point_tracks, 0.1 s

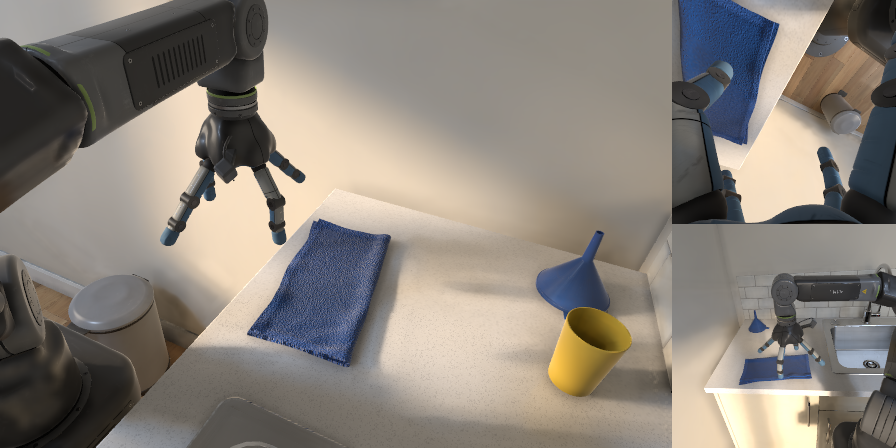R -134 -17 635, -5 82 57, -75 -41 52, 137, tips 0 -76 147, 114 0 129, 0 77 147, -114 0 129. Camera 1414, 5 -82 -57
0: (234.6, 132.4, 0.567)
1: (279.0, 234.4, 0.594)
2: (208.0, 191.1, 0.676)
3: (0.000, -0.076, 0.147)
4: (0.114, 0.000, 0.129)
5: (0.000, 0.077, 0.147)
6: (-0.114, 0.000, 0.129)

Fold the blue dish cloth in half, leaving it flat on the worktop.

0: (220.8, 105.6, 0.594)
1: (257.5, 210.0, 0.610)
2: (203.7, 161.3, 0.716)
3: (0.000, -0.084, 0.147)
4: (0.114, 0.000, 0.130)
5: (0.000, 0.086, 0.146)
6: (-0.115, 0.000, 0.129)
